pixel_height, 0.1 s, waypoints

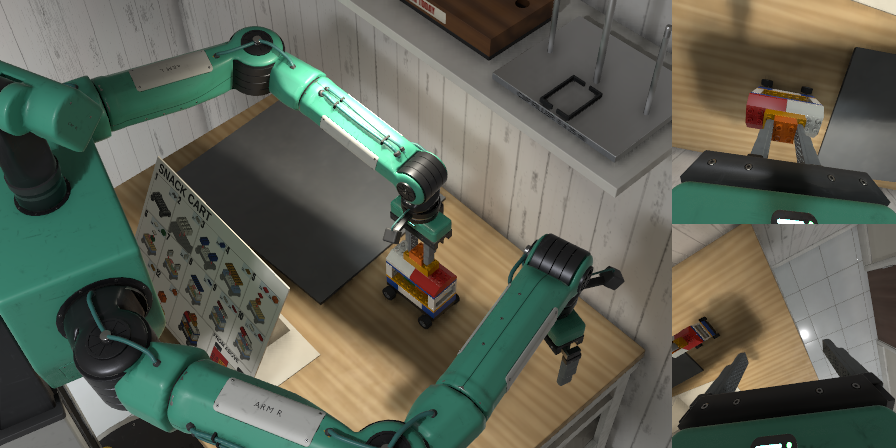R 235 1258 762, 0 100 0, 43 0 -90, 110. L 69 1420 1076, 1 100 0, -69 1 73, 31. Base. Camera 1580, -5 78 63, 100 6 0

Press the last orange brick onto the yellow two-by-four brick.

R542345321 L419251156500500500470 B501501499
